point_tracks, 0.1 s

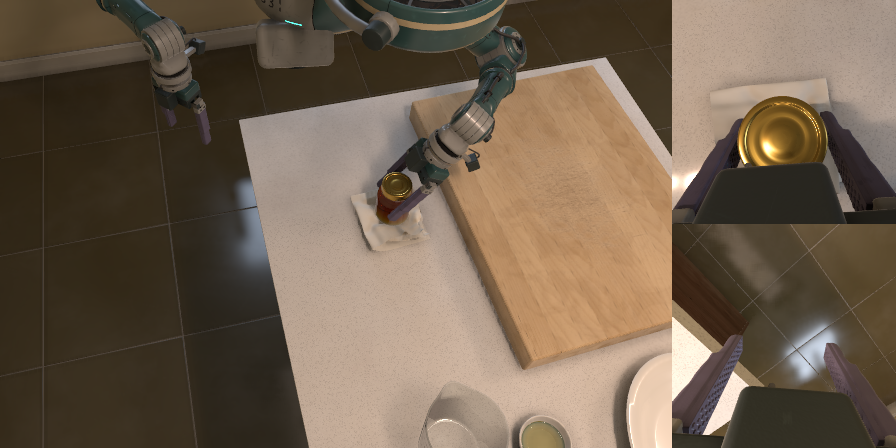R -298 -192 1213, -2 52 85, -85 -45 25, 77. L 104 -49 1168, -56 54 63, -24 -83 50, 67. Camera 1029, 2 -51 -86
0: (175.3, 85.3, 1.110)
1: (206.8, 137.8, 1.200)
2: (168.6, 117.9, 1.225)
10: (428.7, 160.5, 1.092)
11: (382.0, 179.8, 1.190)
12: (394.6, 216.2, 1.146)

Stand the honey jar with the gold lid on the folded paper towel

0: (175.2, 84.5, 1.111)
1: (206.6, 137.0, 1.201)
2: (168.5, 117.1, 1.226)
10: (429.0, 157.1, 1.087)
11: (382.5, 178.9, 1.182)
12: (393.9, 211.4, 1.142)
